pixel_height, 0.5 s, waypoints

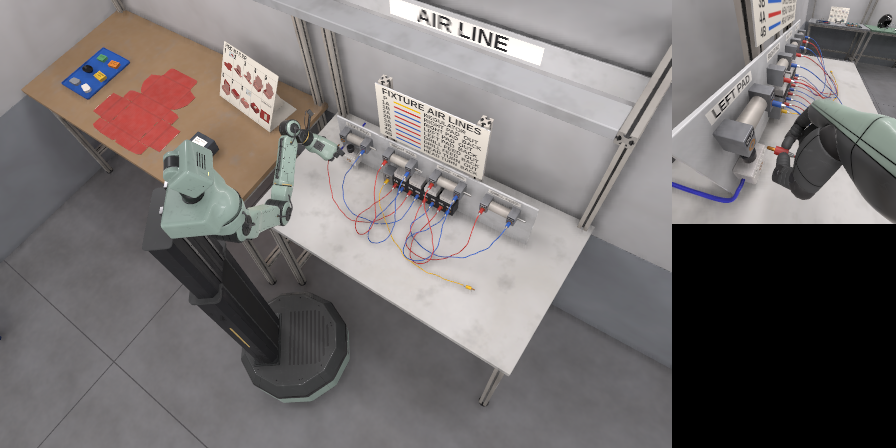R -263 1739 1383, 23 87 43, 76 12 -64, 0, tips 23 42 128, 25 67 131, 8 54 76, -13 52 67. Base. Camera 1925, -13 86 50, 99 15 0

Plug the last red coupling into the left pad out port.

R337147184500500500500t501506497i501494497m500500499r500499500 B500500500
